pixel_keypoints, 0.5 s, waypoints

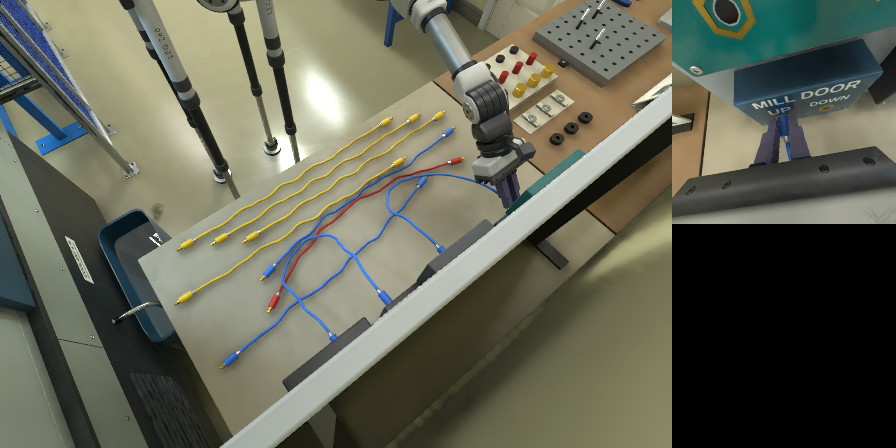R 381 -51 777, 43 81 40, -80 55 -26, 14. Base. Camera 769, -1 -43 -90

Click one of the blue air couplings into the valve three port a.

R659390499680454502666473497
